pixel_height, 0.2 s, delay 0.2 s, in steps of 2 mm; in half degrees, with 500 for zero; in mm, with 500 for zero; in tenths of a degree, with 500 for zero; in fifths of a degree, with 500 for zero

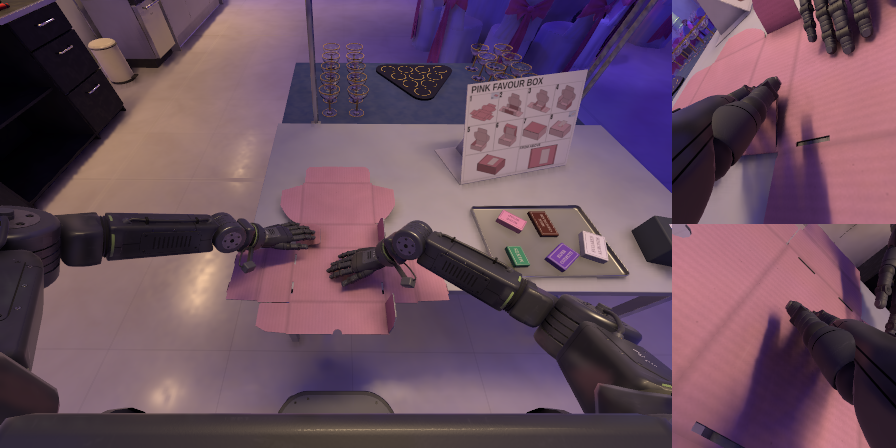R 72 640 303, 5 100 1, -100 5 9, 25, tips 47 87 63, 22 120 81, 4 130 84, -15 121 83, -33 103 72. L -134 627 372, 8 100 4, -85 9 -52, 25, tips 46 -87 62, 23 -120 81, 5 -129 85, -15 -122 82, -34 -103 71. Base. Head 0 53. Camera 1414, 0 80 60, 100 0 0

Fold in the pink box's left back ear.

R364279383498500494485t501500500i500501500m500473521r500501497 L275250406505500493499t500500501i500500500m499500500r500500500 B500500500
